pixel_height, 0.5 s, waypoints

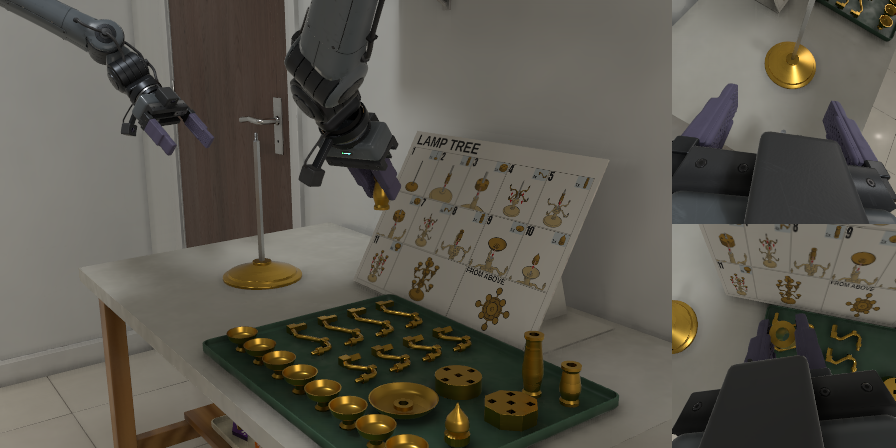R 63 227 1108, 39 74 54, 82 0 -58, 25. L -297 211 1509, 63 64 -43, -57 0 -82, 94. Base. Camera 450, -1 25 97, 100 2 0

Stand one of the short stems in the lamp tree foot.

R306116314500466500475 L187142238500500500500 B500500500
